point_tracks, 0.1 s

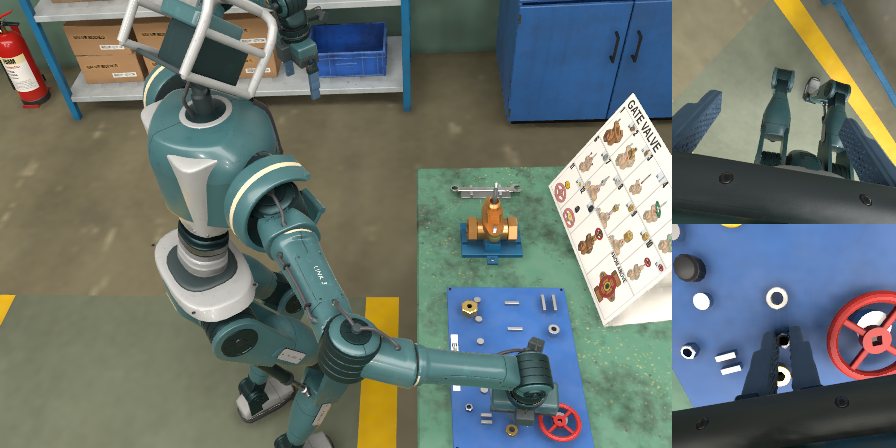R 337 352 1255, 12 54 84, 99 3 -17, 12. L -79 -332 1582, 9 68 72, 53 58 -62, 110. Base. Camera 1196, -9 -68 -72
0: (524.2, 391.6, 1.155)
1: (508.1, 412.1, 1.258)
2: (525.9, 413.5, 1.253)
10: (294.1, 35.5, 1.495)
11: (315.4, 93.8, 1.542)
12: (287.7, 68.6, 1.622)
base: (0.000, 0.000, 0.000)

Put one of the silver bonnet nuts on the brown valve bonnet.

0: (524.9, 388.1, 1.146)
1: (512.0, 409.2, 1.248)
2: (523.2, 410.1, 1.245)
10: (294.1, 35.4, 1.495)
11: (315.4, 93.7, 1.542)
12: (287.7, 68.6, 1.622)
